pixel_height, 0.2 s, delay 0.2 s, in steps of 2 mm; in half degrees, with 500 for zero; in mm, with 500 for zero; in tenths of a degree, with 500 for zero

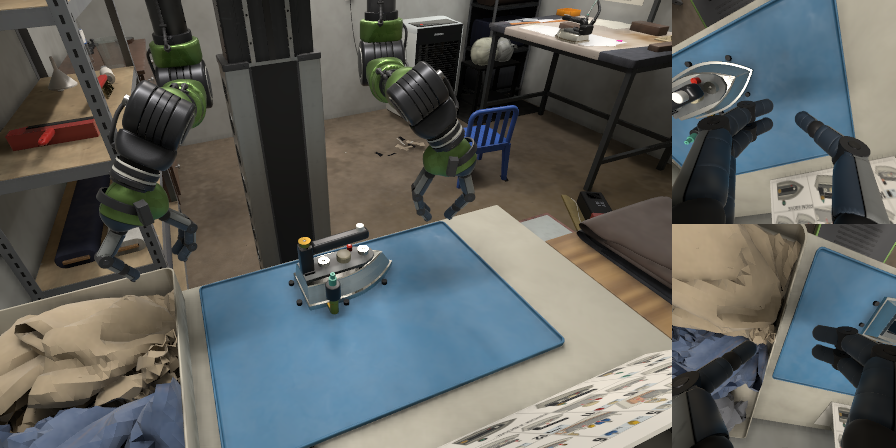R -300 423 483, 0 100 -1, 74 1 68, 58, tips 0 -38 136, 12 37 137, -12 37 137. L 177 448 642, -6 100 3, 99 6 -10, 24, tips 0 21 145, 12 -20 147, -12 -19 147. Base. Camera 1419, -2 59 81, 100 4 0

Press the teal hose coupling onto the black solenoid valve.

R157264498500500500501t500500500i500500500m500500500 L483189493497491495501t500500500i500500500m500501499 B500500500
